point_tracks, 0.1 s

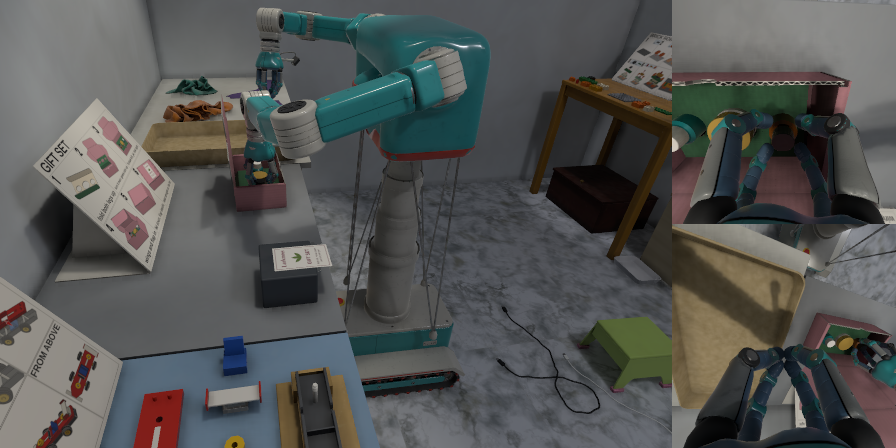R -213 -411 1366, -7 93 36, -29 32 -90, 5, tips 0 -9 123, 9 0 123, 0 9 123, -9 0 124. L -205 -117 1187, -3 84 53, 85 30 -44, 38, tips 0 25 123, 25 0 123, 0 -26 123, -26 0 123. Base. Camera 1365, 3 -84 -54
0: (268.8, 53.0, 1.324)
1: (269.7, 93.3, 1.378)
2: (266.3, 93.7, 1.355)
3: (0.000, -0.009, 0.123)
4: (0.009, 0.000, 0.123)
5: (0.000, 0.009, 0.123)
6: (-0.009, 0.000, 0.124)
10: (257.9, 139.6, 1.123)
11: (269.0, 183.6, 1.175)
12: (252.8, 178.1, 1.200)
13: (0.000, 0.025, 0.123)
14: (0.025, 0.000, 0.123)
15: (0.000, -0.026, 0.123)
16: (-0.026, 0.000, 0.123)
base: (0.000, 0.000, 0.000)

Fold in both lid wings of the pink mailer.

0: (265.1, 54.6, 1.310)
1: (267.5, 95.2, 1.372)
2: (261.7, 95.8, 1.328)
3: (0.000, -0.023, 0.123)
4: (0.023, 0.000, 0.123)
5: (0.000, 0.023, 0.123)
6: (-0.023, 0.000, 0.124)
10: (258.1, 130.4, 1.110)
11: (272.4, 176.2, 1.157)
12: (250.1, 169.0, 1.191)
13: (0.000, 0.037, 0.123)
14: (0.038, 0.000, 0.123)
15: (0.000, -0.038, 0.123)
16: (-0.038, 0.000, 0.123)
